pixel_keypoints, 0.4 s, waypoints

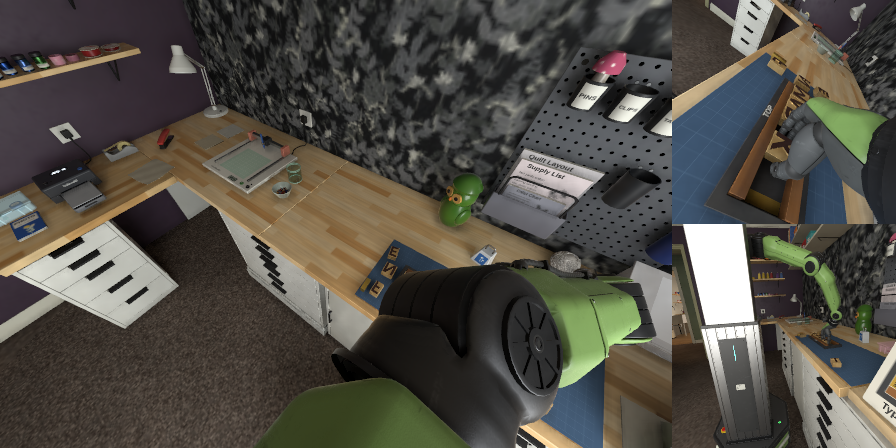R 384 277 814, 0 65 76, -78 -47 40, 44, tips 14 17 124, 23 76 125, 6 76 125, -10 43 57. Base. Head -48 50. Camera 1572, 0 -64 -77

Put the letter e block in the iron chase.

R632593475625625480608610475t500499500i500500500m500499500r500499505 B500500500
